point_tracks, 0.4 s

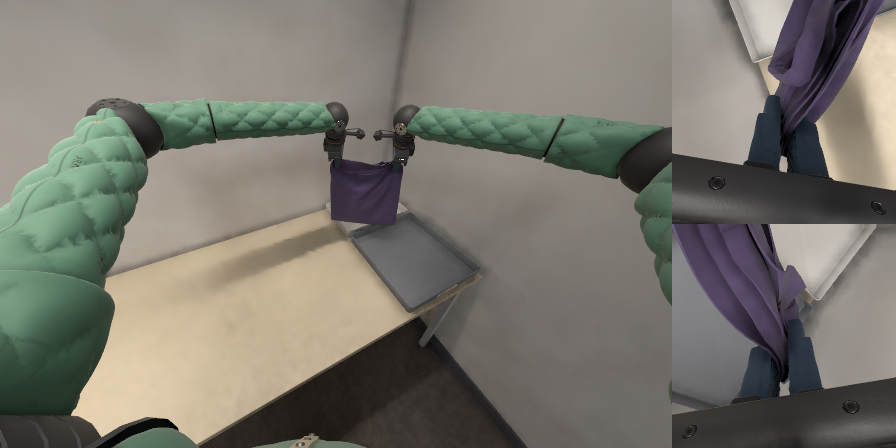R 228 -217 858, 6 44 90, 12 -90 43, 8. L 8 -236 877, 6 43 90, -12 90 -42, 7. Base. Camera 824, 0 -75 -66
0: (401.0, 142.4, 0.750)
1: (394.4, 169.1, 0.852)
2: (394.4, 163.3, 0.864)
10: (335.2, 139.0, 0.769)
11: (336.7, 165.3, 0.871)
12: (337.5, 159.9, 0.883)
base: (0.000, 0.000, 0.000)

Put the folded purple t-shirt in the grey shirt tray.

0: (400.8, 142.3, 0.750)
1: (394.3, 168.8, 0.852)
2: (394.3, 163.4, 0.863)
10: (335.0, 138.9, 0.769)
11: (336.5, 165.1, 0.871)
12: (337.3, 159.9, 0.882)
base: (0.004, 0.000, -0.008)
